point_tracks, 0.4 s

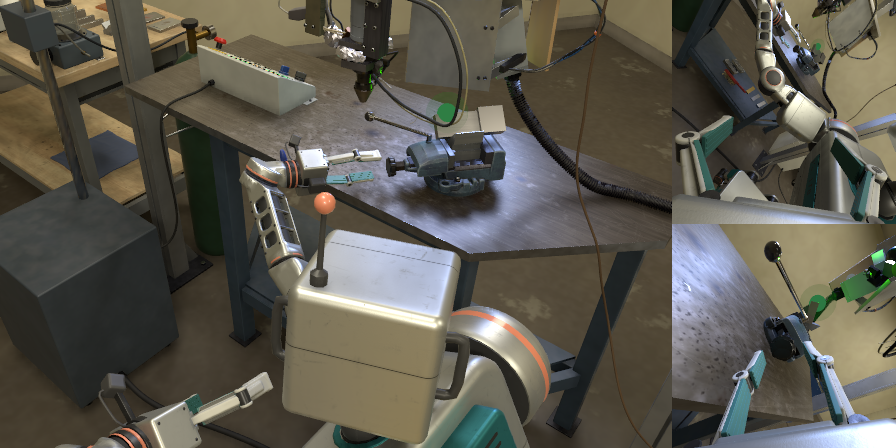R 79 -137 1500, 94 -12 32, 19 -59 -78, 62. L -154 249 940, 53 -19 82, 75 -35 -56, 144. Camera 889, 1 -78 -62
0: (320.4, 170.3, 1.461)
1: (364.3, 176.7, 1.532)
2: (372.4, 153.8, 1.467)
10: (171.0, 426.6, 0.842)
11: (269.2, 378.4, 0.894)
12: (196.9, 400.6, 0.987)

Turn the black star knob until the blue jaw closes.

0: (337.1, 169.9, 1.493)
1: (383.3, 176.4, 1.549)
2: (388.8, 154.4, 1.482)
10: (171.1, 426.5, 0.841)
11: (269.4, 378.4, 0.894)
12: (197.1, 400.5, 0.987)
